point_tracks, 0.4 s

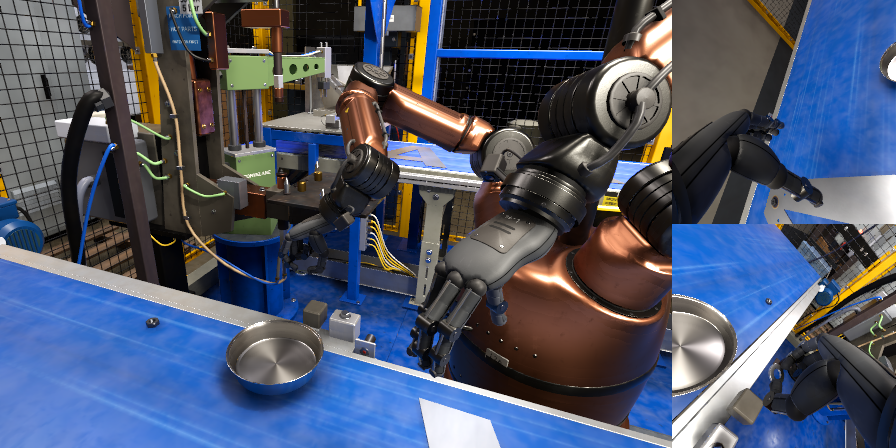R -59 86 713, -5 96 26, -94 -14 32, 9, tips 15 23 91, 15 54 92, 5 37 56, -8 35 50. L 112 96 360, -2 92 38, 86 -18 47, 81, tips 13 10 103, 18 -89 104, 3 -89 105, -11 -90 102. Camera 463, 2 -92 -38
0: (304.0, 205.4, 0.682)
1: (309.4, 273.3, 0.708)
2: (294.2, 270.3, 0.718)
3: (0.015, 0.023, 0.091)
4: (0.015, 0.054, 0.092)
5: (0.005, 0.037, 0.056)
6: (-0.008, 0.035, 0.050)
10: (482.3, 203.8, 0.315)
11: (498.6, 314.6, 0.384)
12: (417.5, 348.7, 0.337)
13: (0.013, 0.010, 0.103)
14: (0.018, -0.089, 0.104)
15: (0.003, -0.089, 0.105)
16: (-0.011, -0.090, 0.102)

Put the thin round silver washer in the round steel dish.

0: (281.2, 240.5, 0.610)
1: (287.0, 314.3, 0.637)
2: (274.6, 313.3, 0.638)
3: (0.015, 0.028, 0.089)
4: (0.016, 0.049, 0.090)
5: (0.005, 0.038, 0.055)
6: (-0.008, 0.036, 0.048)
10: (482.5, 203.6, 0.315)
11: (498.8, 314.5, 0.384)
12: (417.6, 348.6, 0.337)
